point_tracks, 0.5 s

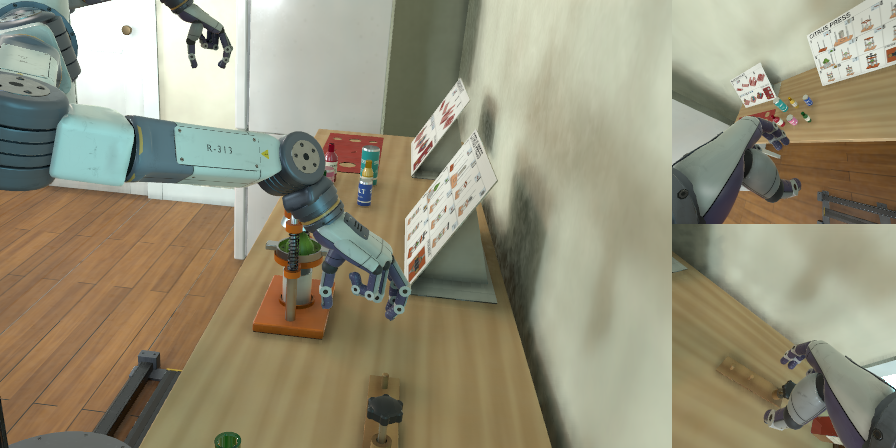R 32 110 896, -7 92 38, 99 11 -8, 73, tips 15 3 124, 24 90 125, 6 91 125, -10 40 66, -21 39 59. L -310 -392 1573, -6 92 38, -90 11 -42, 52, tips 15 -13 124, 24 -80 125, 7 -80 125, -10 -40 66, -21 -39 60. Base. Camera 636, 7 -92 -38
0: (366.0, 222.6, 0.851)
1: (325.2, 298.8, 0.900)
2: (391.8, 306.6, 0.893)
3: (0.015, 0.003, 0.124)
4: (0.024, 0.090, 0.125)
5: (0.006, 0.091, 0.125)
6: (-0.010, 0.040, 0.066)
7: (-0.021, 0.039, 0.059)
10: (206.8, 9.6, 1.527)
11: (192.7, 61.6, 1.558)
12: (222.0, 61.3, 1.588)
13: (0.015, -0.013, 0.124)
14: (0.024, -0.080, 0.125)
15: (0.007, -0.080, 0.125)
16: (-0.010, -0.040, 0.066)
17: (-0.021, -0.039, 0.060)
base: (0.000, 0.000, 0.000)

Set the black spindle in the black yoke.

0: (396.1, 293.2, 0.793)
1: (350.6, 370.8, 0.841)
2: (422.4, 379.4, 0.835)
3: (0.015, 0.002, 0.125)
7: (-0.021, 0.039, 0.060)
10: (206.9, 9.7, 1.527)
11: (192.7, 61.6, 1.558)
12: (222.1, 61.3, 1.588)
